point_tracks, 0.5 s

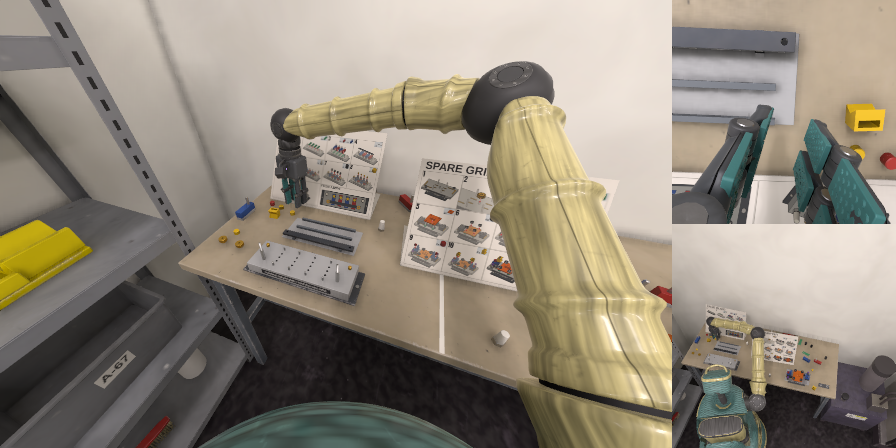R -134 -86 754, 0 79 62, -83 -35 44, 31. Base. Camera 501, 0 -78 -63
0: (290.8, 163.5, 0.679)
1: (300.8, 199.7, 0.742)
2: (289.4, 195.1, 0.765)
base: (0.000, 0.000, 0.000)

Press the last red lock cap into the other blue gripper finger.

0: (265.7, 155.9, 0.738)
1: (278.0, 189.2, 0.805)
2: (266.3, 186.4, 0.821)
